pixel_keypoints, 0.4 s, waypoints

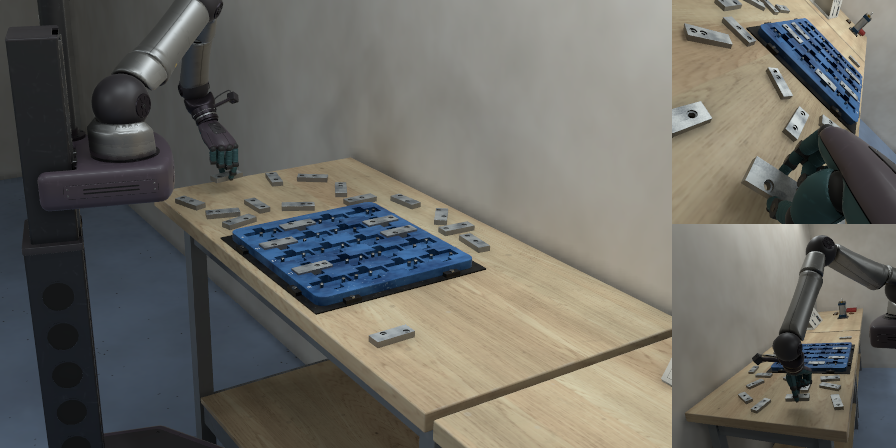R -281 -130 2419, 0 93 37, 64 28 -71, 11, tips 15 29 124, 15 66 125, 6 43 69, -9 40 62, -18 34 62. Base. Camera 810, 0 -93 -37

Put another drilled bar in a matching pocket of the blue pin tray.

R430368448429437448434440450t506541480i508458476m500500500r500500499l501500500 B500500500
